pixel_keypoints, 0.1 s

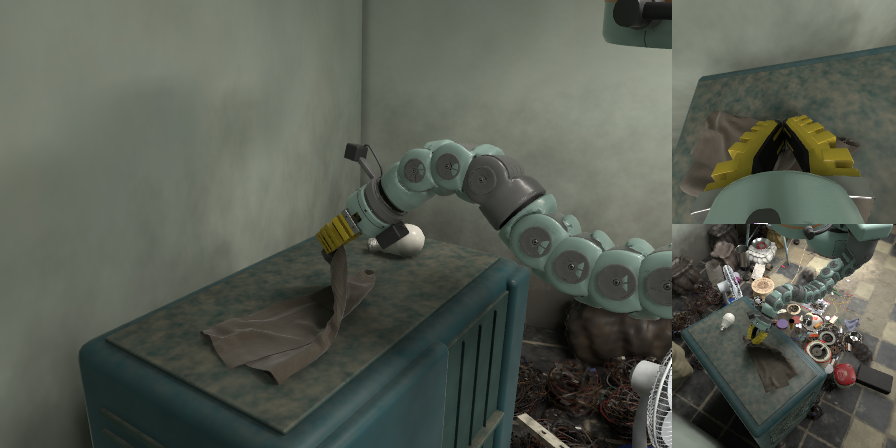R -4 21 893, -68 49 55, 51 -22 83, 0. Camera 427, 0 -94 -34

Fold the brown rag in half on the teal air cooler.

R568442498503507492511503497
